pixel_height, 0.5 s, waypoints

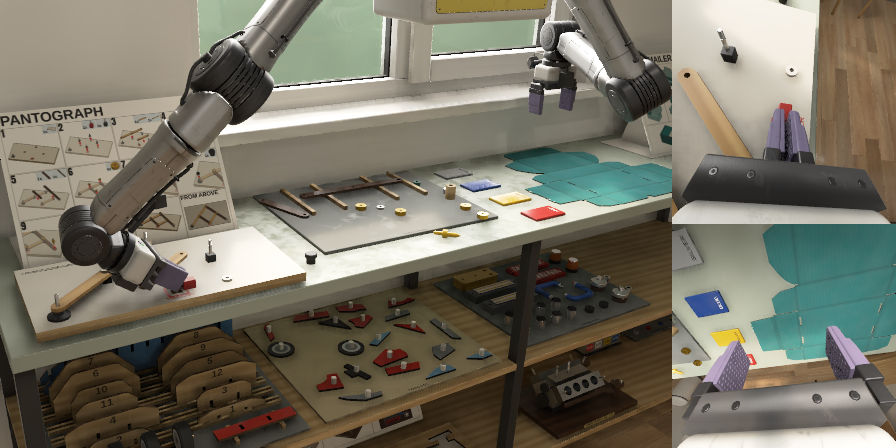R 548 410 1808, 0 100 0, 87 0 50, 94. L -259 556 1105, 69 61 40, 50 0 -86, 5. Base. Camera 600, 1 38 93, 100 -2 0

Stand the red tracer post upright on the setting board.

R550106189500500500500 L173266065501502499496 B500500500
